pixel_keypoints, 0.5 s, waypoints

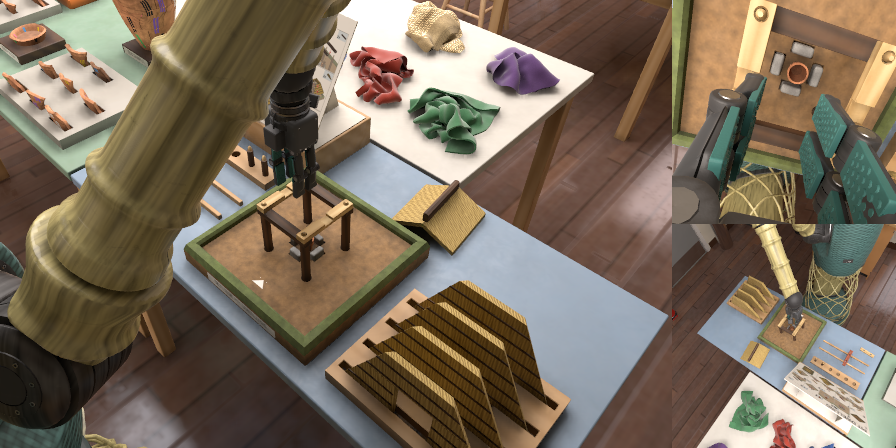R -75 -85 1049, 0 70 71, 72 50 -49, 38. Base. Camera 877, 0 -70 -72

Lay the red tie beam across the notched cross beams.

R384322619383386609401405612 B500500499
